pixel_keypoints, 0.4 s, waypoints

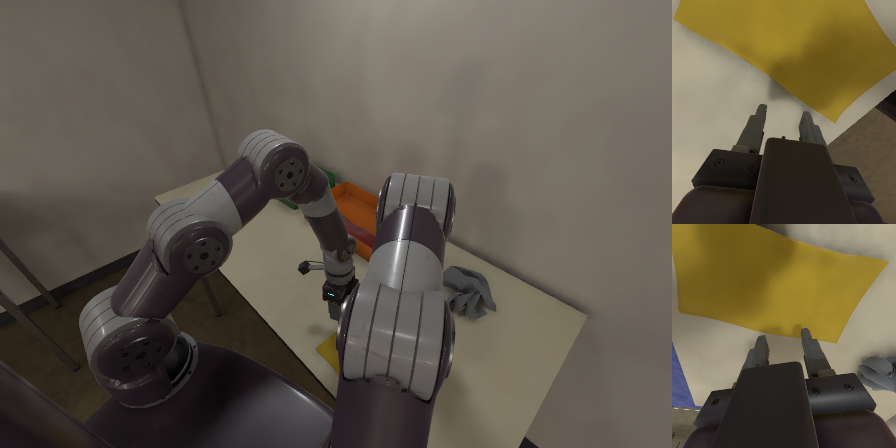R 151 256 790, 3 78 62, 41 -58 71, 48. L 11 221 842, 3 78 62, -41 57 -71, 48. Base. Camera 760, -3 -78 -62

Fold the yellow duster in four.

R560627486547686494563658482 L519585507510643512527618500 B500500500
